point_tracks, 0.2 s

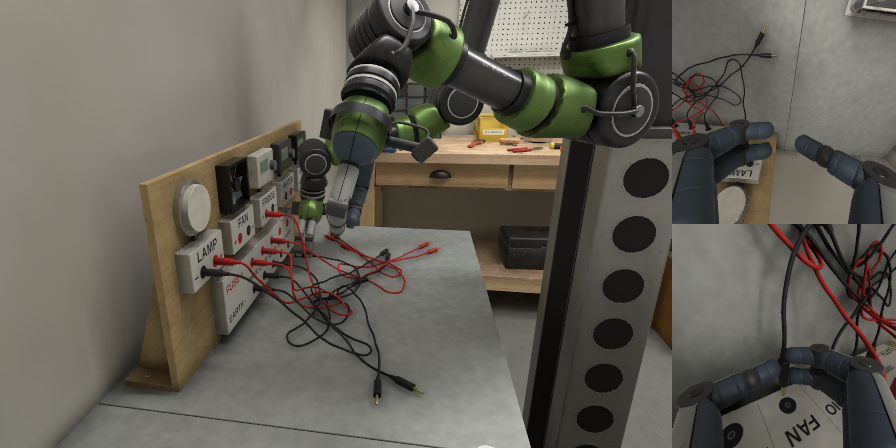R -75 81 1052, -13 98 -18, -4 -18 -98, 4, tips 0 -12 128, 12 10 129, -12 10 130. L 3 7 524, -20 91 36, -18 33 -93, 20, tips 0 19 129, 12 -18 130, -12 -18 130. Base. Camera 1252, -2 -95 -33
0: (310.1, 207.8, 1.073)
1: (303.8, 257.8, 1.064)
2: (302.6, 256.7, 1.040)
3: (0.000, -0.012, 0.128)
4: (0.012, 0.010, 0.129)
5: (-0.012, 0.010, 0.130)
10: (359.8, 127.6, 0.481)
11: (334.1, 234.7, 0.506)
12: (340.1, 223.1, 0.543)
13: (0.000, 0.019, 0.129)
14: (0.012, -0.018, 0.130)
15: (-0.012, -0.018, 0.130)
base: (0.000, 0.000, 0.000)

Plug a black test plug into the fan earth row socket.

0: (308.5, 206.2, 1.070)
1: (301.7, 256.3, 1.059)
2: (300.7, 255.3, 1.039)
3: (0.000, -0.004, 0.123)
4: (0.012, 0.003, 0.125)
5: (-0.012, 0.002, 0.126)
10: (359.5, 127.8, 0.481)
11: (333.8, 234.9, 0.506)
12: (339.8, 223.2, 0.543)
14: (0.012, -0.019, 0.130)
15: (-0.012, -0.019, 0.130)
